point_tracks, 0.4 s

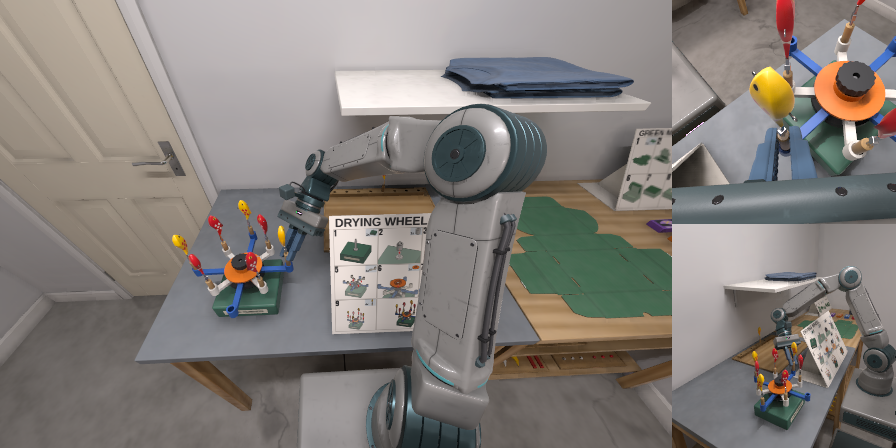R -118 73 586, -40 91 11, -82 -41 41, 11. Base. Camera 616, 0 -72 -69
0: (305.9, 208.0, 0.573)
1: (291.6, 255.9, 0.580)
2: (282.4, 250.1, 0.592)
base: (0.000, 0.000, 0.000)

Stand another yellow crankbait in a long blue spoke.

0: (306.4, 212.2, 0.582)
1: (291.6, 258.9, 0.590)
2: (283.7, 253.9, 0.601)
